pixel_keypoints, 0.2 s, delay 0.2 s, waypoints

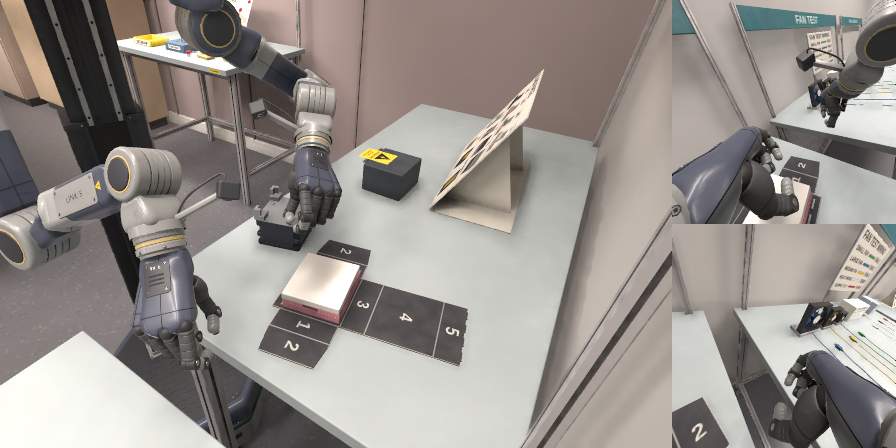R -162 161 512, 28 77 57, 5 58 -81, 14, tips 18 26 107, 18 67 108, 6 44 74, -10 40 66, -22 39 59. L -71 11 642, -30 93 21, -36 -31 88, 14, tips 17 -28 106, 17 -71 108, 6 -44 75, -10 -40 66, -21 -39 60. Base. Camera 527, 3 -81 -58

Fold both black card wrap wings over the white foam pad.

R384584657425648636417681641t500500500i500500500m500500500r500500500l500500500 L491395579476486596477494605t500500500i500505500m500500499r500500500l499501501 B500500500
